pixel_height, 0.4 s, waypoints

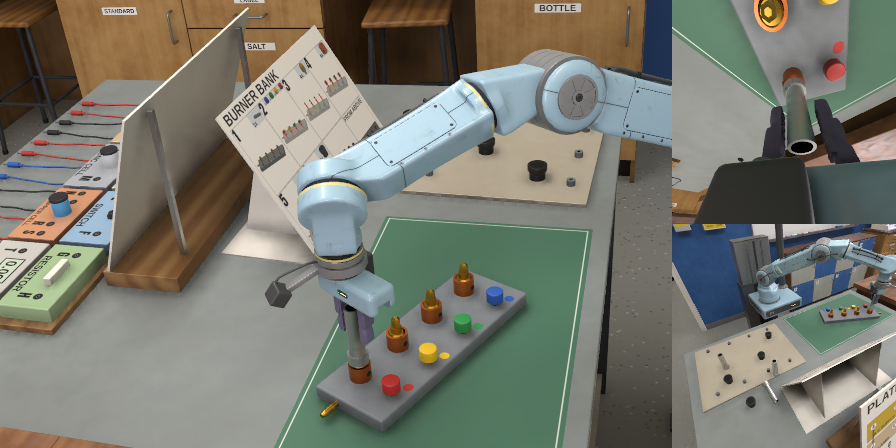R -67 749 982, 0 100 0, 66 0 -75, 31. Base. Camera 860, -6 52 85, 99 11 0

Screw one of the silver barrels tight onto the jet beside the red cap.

R344323111500447500500
